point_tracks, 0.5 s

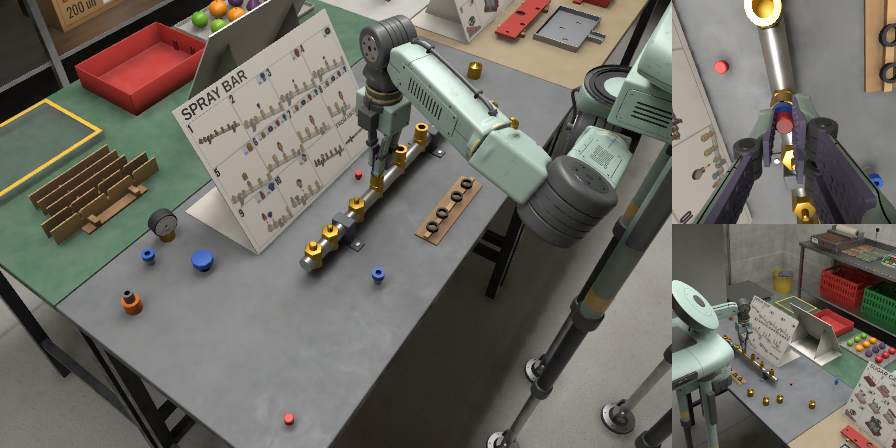R 80 -119 1060, 0 66 75, 69 54 -48, 13. Base. Camera 830, 0 -67 -75
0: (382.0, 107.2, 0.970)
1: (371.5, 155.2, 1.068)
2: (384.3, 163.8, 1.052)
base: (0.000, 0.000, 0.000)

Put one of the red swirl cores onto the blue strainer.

0: (381.9, 108.6, 0.972)
1: (372.0, 156.8, 1.069)
2: (383.6, 164.5, 1.055)
